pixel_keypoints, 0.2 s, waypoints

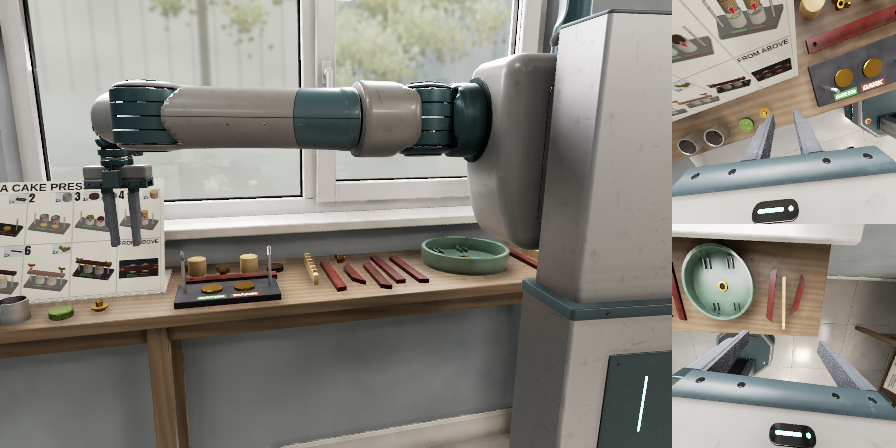R 643 -173 1252, 0 98 21, 99 -3 14, 128. L -464 36 1006, 1 98 21, 100 -3 5, 35. Base. Camera 401, 0 -98 -21

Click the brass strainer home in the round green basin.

R735339500 L260469484278549485254550485 B500500500
